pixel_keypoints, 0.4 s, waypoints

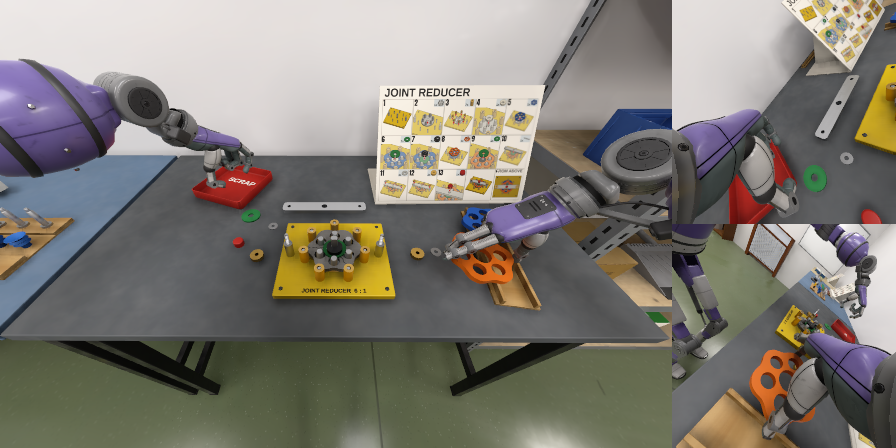R 292 65 425, -1 67 74, -100 0 0, 96, tips 13 -6 124, 27 143 98, 5 124 120, -10 35 63. L -238 -105 531, 0 71 70, -51 61 -61, 35, tips 15 -12 111, 15 -82 112, 6 -43 74, -10 -41 66. Base. Head 0 45. Camera 418, 0 -71 -71

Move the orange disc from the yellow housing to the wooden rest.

R732507511716572499653562523t500512501i500501499m500494503r500500501 L380356500391440505407425496t500501501m500500500r500500499 E501500
